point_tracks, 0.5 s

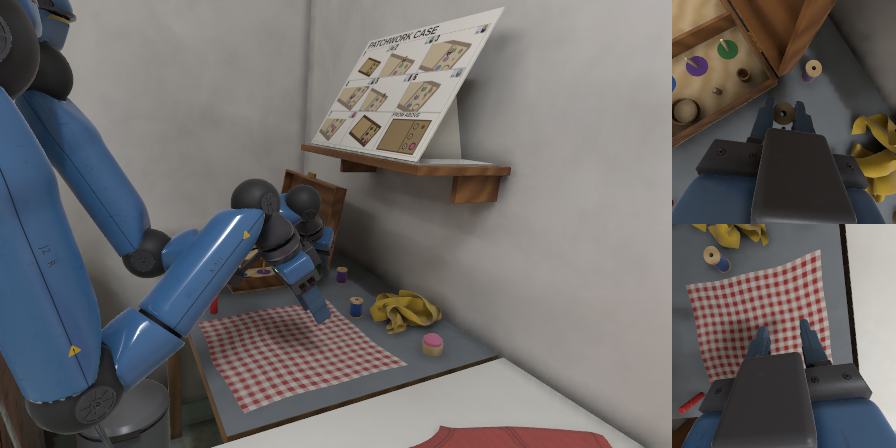R -37 149 726, 38 81 45, 48 24 -85, 44. L -47 94 1016, 9 61 78, 97 13 -22, 29. Base. Camera 420, 6 -97 -24
0: (284.5, 254.3, 0.673)
1: (306.4, 299.5, 0.753)
2: (322.0, 314.5, 0.699)
10: (309.4, 231.9, 0.922)
11: (325.7, 262.3, 1.010)
12: (306.9, 259.3, 1.021)
base: (0.000, 0.000, 0.000)

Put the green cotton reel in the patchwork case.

0: (284.6, 254.4, 0.673)
1: (306.5, 299.6, 0.754)
2: (322.1, 314.6, 0.700)
10: (288.6, 221.2, 1.010)
11: (299.3, 248.7, 1.103)
12: (292.2, 247.7, 1.107)
